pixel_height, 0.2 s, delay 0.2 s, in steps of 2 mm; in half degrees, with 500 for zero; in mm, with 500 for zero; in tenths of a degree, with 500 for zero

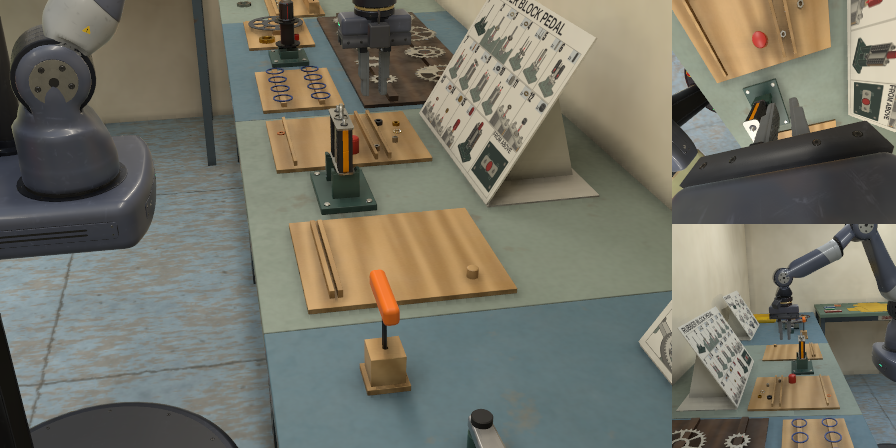R 54 447 1308, 0 100 0, 99 1 16, 18. Base. Camera 1456, -1 47 88, 100 2 0

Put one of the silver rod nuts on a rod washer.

R385094487501499500500 B500500500
